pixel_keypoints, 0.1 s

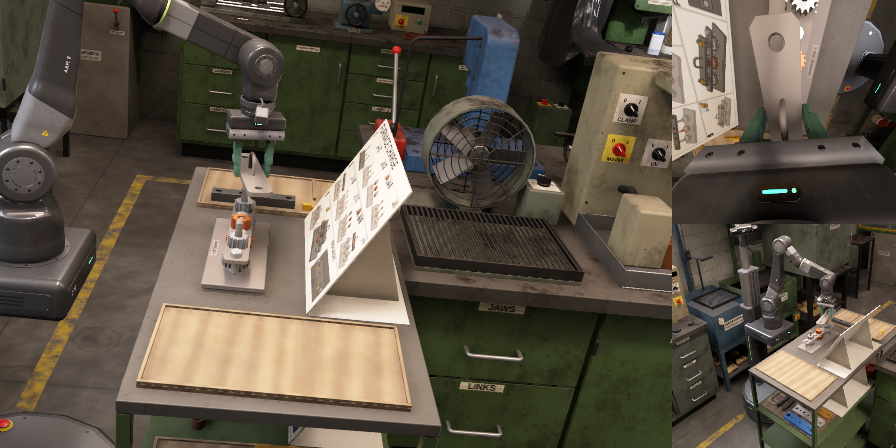R -172 -110 1576, -13 90 41, -96 -1 -29, 50. Base. Camera 737, 13 -90 -41

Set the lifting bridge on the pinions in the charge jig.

R418341479428428476397425482 B500500500
